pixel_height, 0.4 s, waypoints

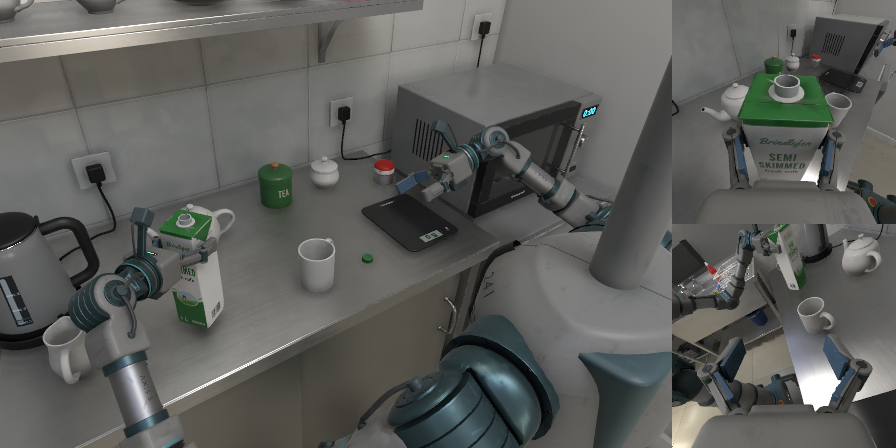R 168 514 833, -82 31 -48, -36 37 86, 96. L -244 522 667, 30 21 93, 95 -1 -30, 66. Camera 730, 2 58 81, 100 -3 0

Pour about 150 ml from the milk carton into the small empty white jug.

R409192215500500500500 L173236231501490483490
